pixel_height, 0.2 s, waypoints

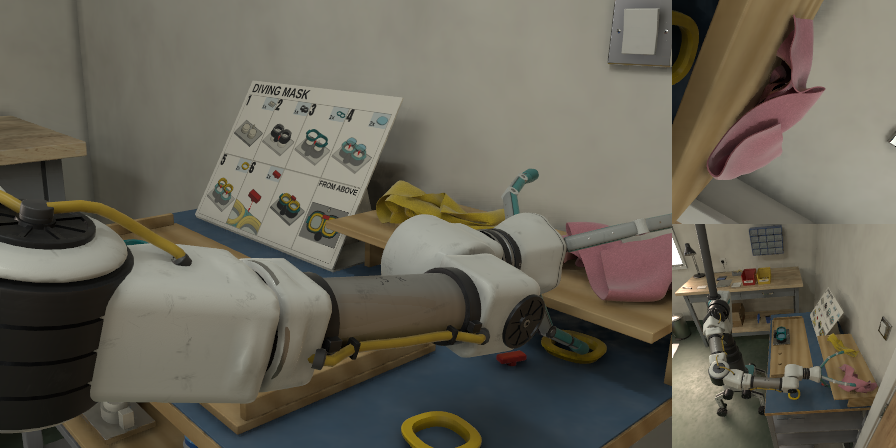R 316 243 751, 78 12 61, 10 -99 7, 175, tips 0 -124 183, 108 62 182, -107 62 182. Base. Camera 380, 0 28 96, 100 -1 0

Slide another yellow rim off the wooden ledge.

R621253134497503503500t500492495i500500500m499500499 B500500500
